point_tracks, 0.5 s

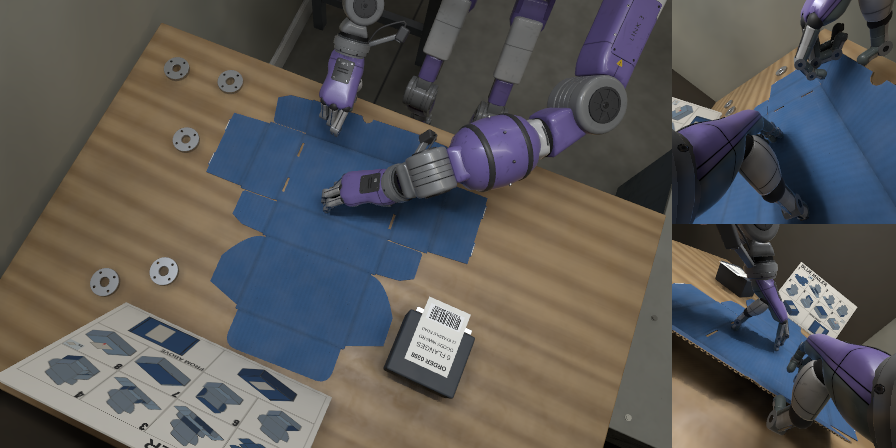R 12 -201 1044, -7 47 88, -34 82 -47, 25, tips 18 19 106, 16 75 108, 6 44 74, -10 40 66. L 45 -48 1035, -2 30 95, 99 10 -1, 96, tips 16 10 123, 21 -106 124, 4 -106 125, -12 -107 122. Base. Camera 1792, -1 -29 -96
0: (346.4, 77.3, 0.938)
1: (345.1, 112.6, 1.054)
2: (337.4, 129.3, 1.033)
3: (0.018, 0.019, 0.106)
4: (0.016, 0.075, 0.108)
5: (0.006, 0.044, 0.074)
6: (-0.010, 0.040, 0.066)
10: (362.3, 174.6, 0.921)
11: (387.7, 201.5, 1.035)
12: (328.6, 195.4, 1.036)
13: (0.016, 0.010, 0.123)
14: (0.021, -0.106, 0.124)
15: (0.004, -0.106, 0.125)
16: (-0.012, -0.107, 0.122)
base: (0.000, 0.000, 0.000)

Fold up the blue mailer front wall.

0: (342.5, 81.5, 0.920)
1: (341.4, 117.4, 1.036)
2: (333.9, 133.5, 1.016)
3: (0.018, 0.022, 0.105)
4: (0.016, 0.075, 0.109)
10: (361.7, 178.1, 0.937)
11: (386.5, 203.1, 1.049)
12: (333.0, 198.2, 1.054)
13: (0.019, 0.007, 0.123)
14: (0.021, -0.105, 0.124)
15: (0.005, -0.102, 0.127)
